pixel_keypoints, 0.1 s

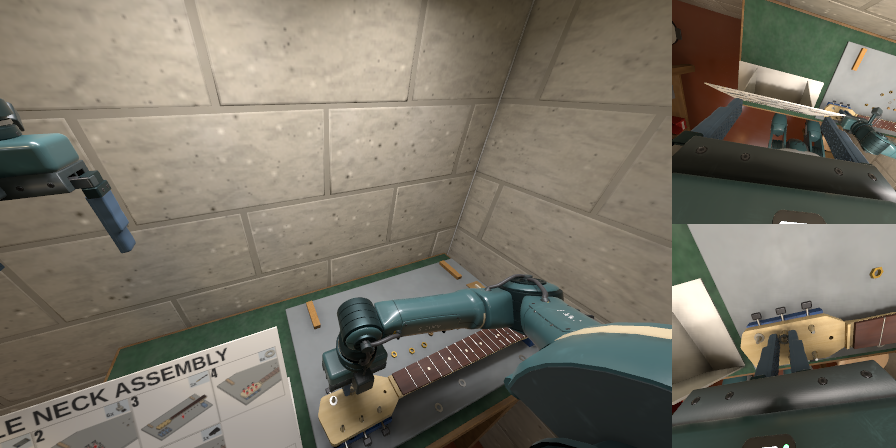R 32 333 461, -2 85 52, 93 -17 32, 14. L -314 32 254, 0 85 53, 93 -20 32, 110. Base. Head -22 32. Camera 610, 0 -85 -53

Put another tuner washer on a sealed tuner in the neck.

R518694508508745509521737505 L138376500 B500500500
